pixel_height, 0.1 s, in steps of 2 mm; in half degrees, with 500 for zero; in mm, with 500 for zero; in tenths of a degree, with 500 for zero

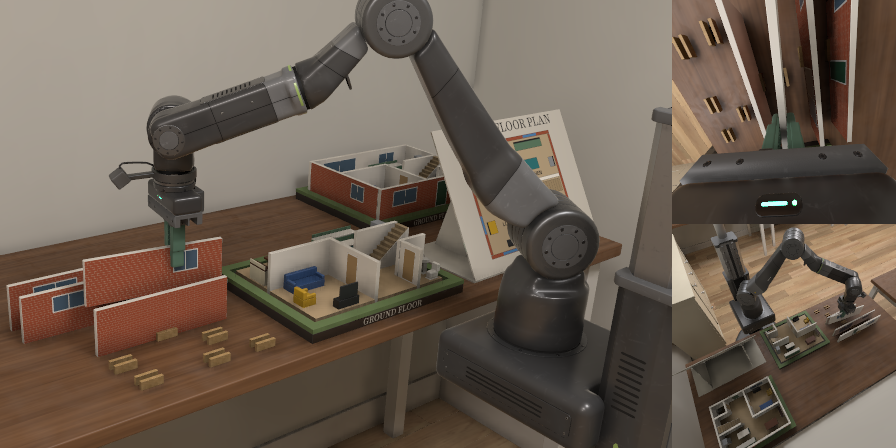R -231 548 1284, 0 100 1, -55 0 84, 8. Base. Camera 1460, 2 35 94, 100 -6 0

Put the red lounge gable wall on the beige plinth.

R195237473500527500493 B500500500
